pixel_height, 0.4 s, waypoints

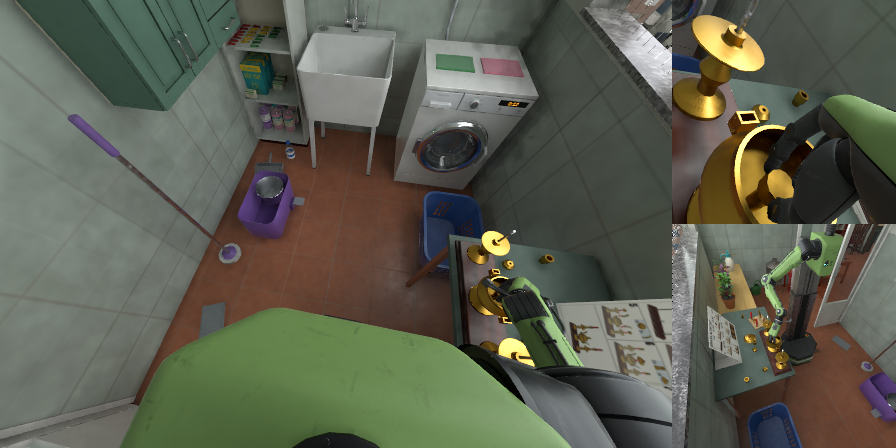R 517 716 139, 9 100 -2, 83 -7 56, 16, tips 11 28 124, 29 60 125, 0 57 123, -10 41 59. Base. Camera 886, 0 88 48, 100 0 0

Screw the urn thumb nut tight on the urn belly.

R502293171500499500488t504511497i496494498m502496498r500500499 B500500500
